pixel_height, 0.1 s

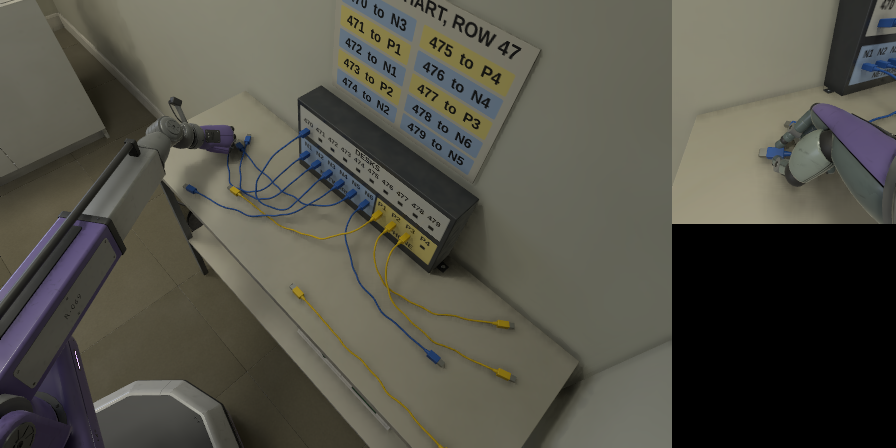R -278 858 887, -5 77 64, 100 0 7, 0, tips 14 34 121, 21 58 122, 7 32 74, -8 29 68, -17 30 59. Base. Camera 873, 4 82 56, 100 -5 0

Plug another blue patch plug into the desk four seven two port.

R226134033501503501500t506521492i499481493m500500497r500500497l500501499
